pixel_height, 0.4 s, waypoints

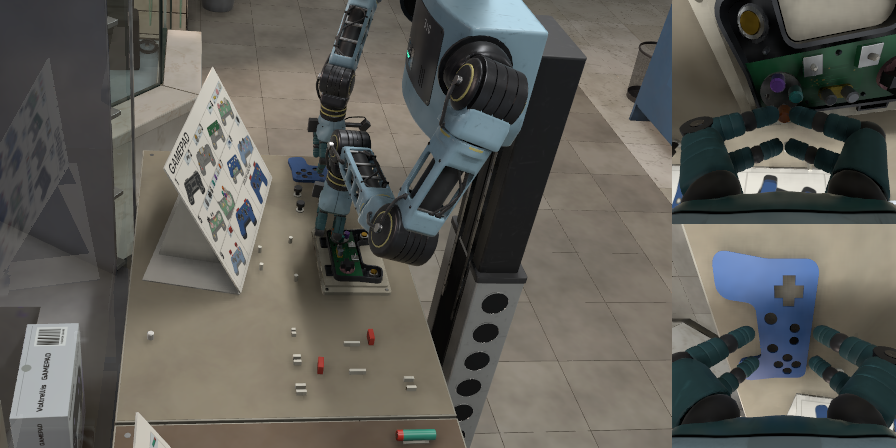R 103 1039 1680, -1 100 0, 14 0 -99, 54, tips 19 -35 118, 19 35 118, -19 35 118, -19 -35 118. L 106 1040 1404, -10 99 1, -5 0 -100, 7, tips 19 12 108, 19 -12 108, -19 -8 107, -19 9 107. Base. Camera 1069, 7 58 81, 99 -12 0

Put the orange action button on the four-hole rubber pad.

R324164029500500500501t500500500i500500500m500501500r500500500 L324235025500500500493t500498499i500504498m500500500r500500500
